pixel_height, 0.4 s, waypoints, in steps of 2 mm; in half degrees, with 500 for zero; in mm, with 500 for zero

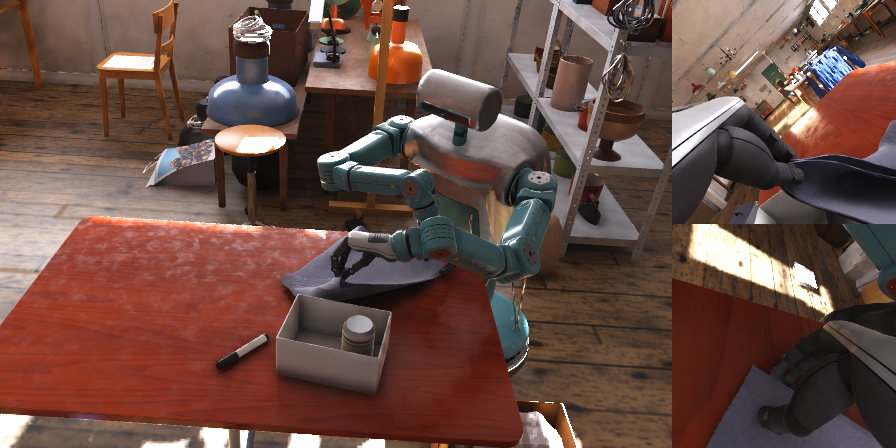R 306 926 1345, -10 99 8, 75 13 -65, 40, tips 15 19 124, 21 74 125, 4 75 125. L 49 769 1075, -49 87 8, 86 49 -15, 0, tips 15 -36 126, 20 -51 126, 5 -51 125. Camera 1684, 2 52 85, 100 -5 0

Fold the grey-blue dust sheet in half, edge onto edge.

R435262378501500500501t500500500i500502500m500499500 L340268459513491497501t502478493i500511496m500505498
